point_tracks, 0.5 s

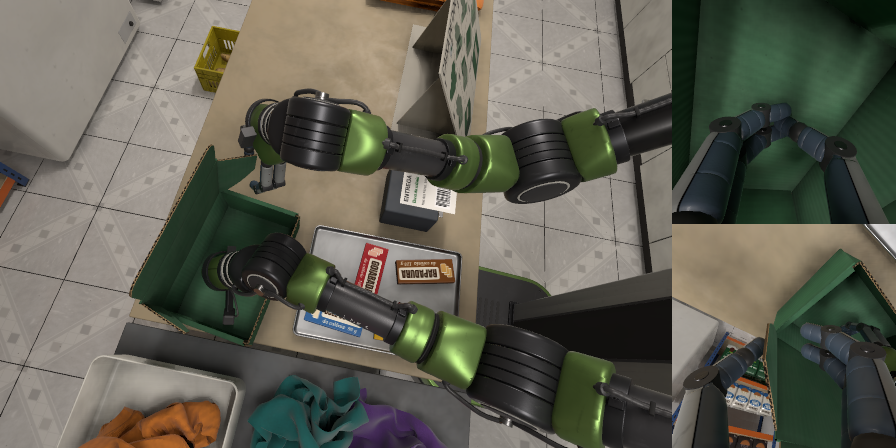R -141 -96 619, -39 32 86, 42 89 -14, 33, tips 0 -25 145, 12 25 147, -12 25 147. L -205 110 705, -22 25 94, -98 -9 -20, 0, tips 0 -1 141, 12 -2 143, -12 -1 145. Base. Camera 727, 5 -34 -94
0: (270.0, 130.5, 0.515)
1: (248.7, 155.0, 0.622)
2: (260.5, 181.2, 0.615)
3: (0.000, -0.025, 0.145)
4: (0.012, 0.025, 0.147)
5: (-0.012, 0.025, 0.147)
10: (228.7, 270.9, 0.592)
11: (227.5, 277.8, 0.703)
12: (237.9, 278.4, 0.707)
13: (0.000, -0.001, 0.141)
14: (0.012, -0.002, 0.143)
15: (-0.012, -0.001, 0.145)
base: (0.000, 0.000, 0.000)

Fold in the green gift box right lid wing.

0: (266.1, 139.4, 0.506)
1: (240.4, 168.0, 0.608)
2: (244.2, 194.7, 0.589)
3: (0.000, -0.023, 0.145)
5: (-0.012, 0.024, 0.147)
10: (230.8, 273.2, 0.606)
11: (230.3, 279.3, 0.718)
12: (240.4, 279.9, 0.722)
13: (0.000, -0.018, 0.131)
14: (0.012, 0.011, 0.137)
15: (-0.012, 0.014, 0.136)
